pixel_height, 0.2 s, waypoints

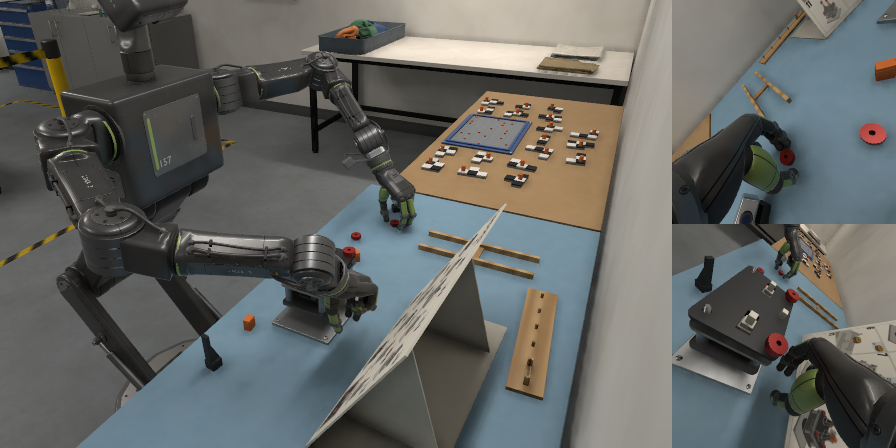R 7 616 721, 0 100 0, 58 0 81, 29, tips 15 25 125, 24 69 126, 6 69 126, -10 40 66, -21 39 60. L 142 656 1160, 0 100 0, -73 0 68, 35, tips 15 -22 124, 23 -71 126, 6 -72 126, -9 -40 66, -21 -39 60. Base. Camera 673, -1 50 87, 100 2 0

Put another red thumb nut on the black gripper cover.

R344318058t500500500i500500500m500500500r500500500l499500500 L393220017500500500494t500495500i500505500m500506500r500501499l500500499 B500500500
